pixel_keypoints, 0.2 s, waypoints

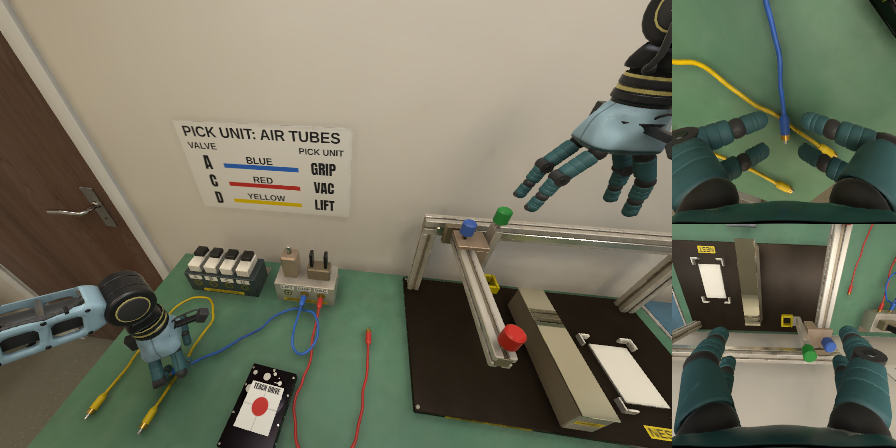R 355 -38 384, 0 78 63, -100 -6 7, 112, tips 19 -66 131, 19 66 131, -19 66 131, -19 -66 131. L -332 289 556, 2 77 63, 42 57 -71, 28, tips 19 22 109, 19 -22 109, -19 -22 109, -19 22 109. Base. Camera 620, 0 -78 -63

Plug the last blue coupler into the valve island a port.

R793335500t500500500i500500500m500500500r500500500 L323660514350716514349686512t500501500i500500500m500500500r500501500 B500500500
